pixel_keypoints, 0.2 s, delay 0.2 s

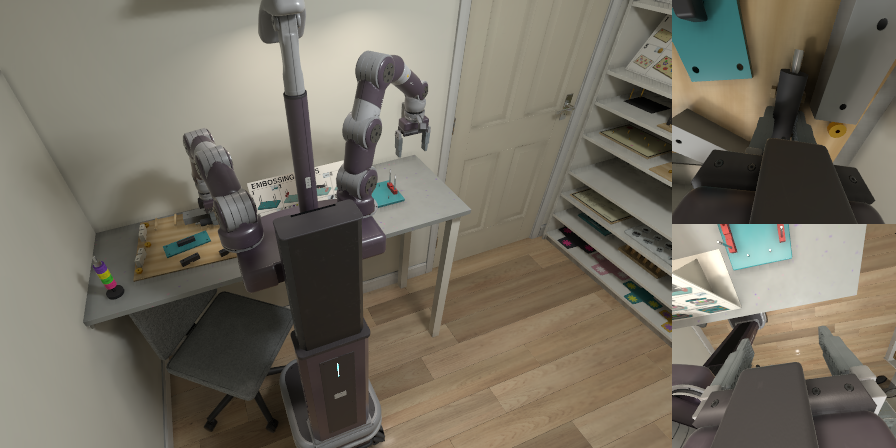R 274 -270 1478, 5 76 65, 94 -26 23, 94. L -506 -19 1716, 5 76 65, -28 -61 74, 29. Base. Camera 1094, -5 -76 -65

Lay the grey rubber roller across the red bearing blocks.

R576342500 L372453494379486488379490501 B500500500
